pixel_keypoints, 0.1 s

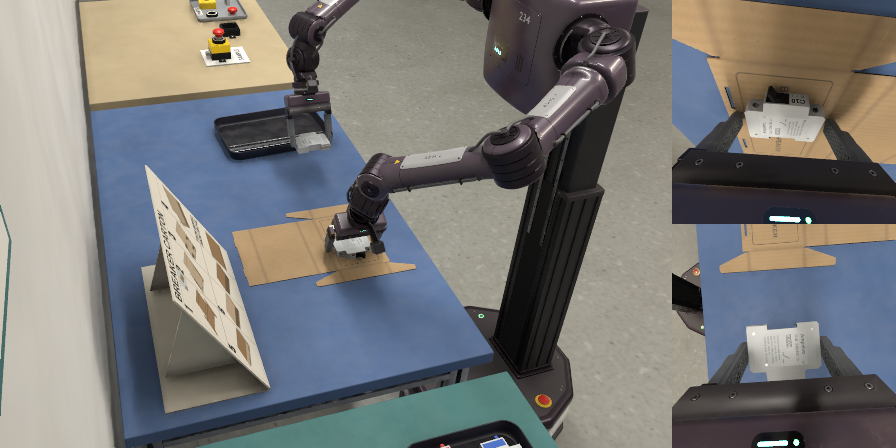R -65 -219 1831, 9 96 27, -94 17 -29, 86. L 36 44 1642, -16 47 87, -95 16 -26, 103. Base. Camera 1029, 4 -80 -59

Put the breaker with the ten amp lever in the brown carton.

R470305500491369499458377501 L524490500 B500500500
